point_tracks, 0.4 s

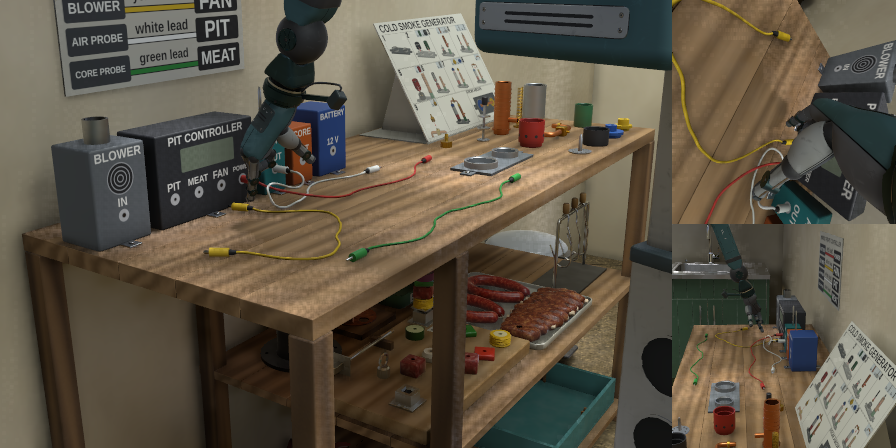R -91 -77 1312, 21 60 77, -82 54 -20, 70, tips 15 -11 123, 15 104 124, 6 43 74. Base. Camera 1192, -2 -95 -30
0: (257.5, 123.7, 1.220)
1: (301.5, 160.7, 1.321)
2: (255.0, 190.4, 1.303)
3: (0.015, -0.011, 0.123)
4: (0.015, 0.104, 0.124)
5: (0.006, 0.043, 0.074)
base: (0.000, 0.000, 0.000)

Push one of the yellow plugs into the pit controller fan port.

0: (271.3, 111.8, 1.243)
1: (323.2, 165.6, 1.308)
2: (270.0, 182.4, 1.317)
3: (0.015, -0.012, 0.123)
4: (0.016, 0.106, 0.124)
